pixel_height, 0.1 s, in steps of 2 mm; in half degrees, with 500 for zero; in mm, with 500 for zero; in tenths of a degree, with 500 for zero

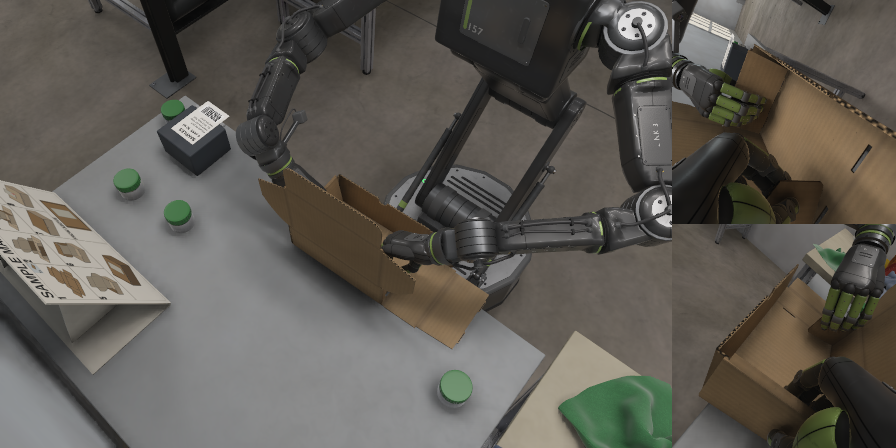R -72 982 639, 1 100 1, 80 0 -60, 16, tips 16 40 123, 21 70 125, 4 71 125, -12 70 121, -28 71 109. L 89 972 484, -33 90 -29, 70 2 -72, 0, tips 18 -46 121, 21 -59 126, 5 -54 123, -12 -49 120, -27 -53 109. Base. Camera 1801, -2 85 53, 100 2 0

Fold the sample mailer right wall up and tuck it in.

R312211411500500500485t505533481i499482495m500493498r500495499l500500500 L391273414500500500500t499472483i498523489m499507496r500500500l500500500 B500500500
